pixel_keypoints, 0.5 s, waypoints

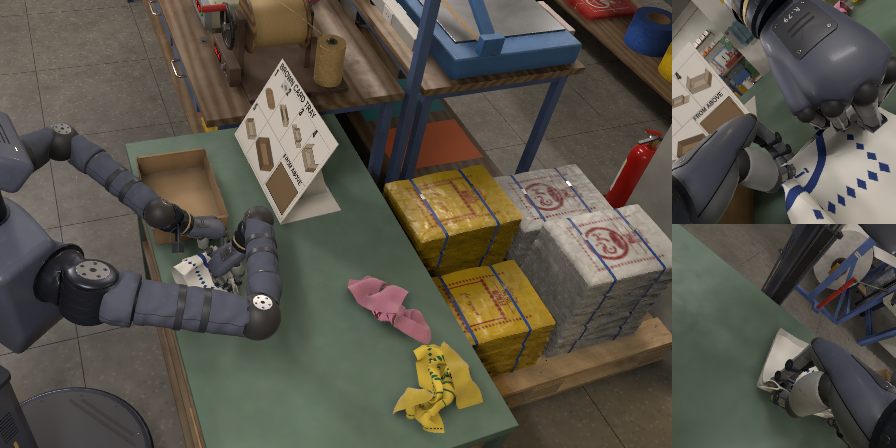R -271 161 1760, 3 66 75, -93 29 -21, 1, tips 16 31 125, 25 47 125, 7 48 126, -10 43 56, -22 41 51. L -314 78 1834, 7 64 76, -93 31 -17, 0, tips 14 -35 125, 22 -50 125, 6 -50 127, -10 -43 56, -22 -42 51. Base. Camera 2270, 11 -69 -72

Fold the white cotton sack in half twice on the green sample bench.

R386526477387573474382575474t501528489i495490496m498488493r500500500l500500500 L373474478371524476376522476t503474490i498511495m498514492r500501500l500500500 B500500500
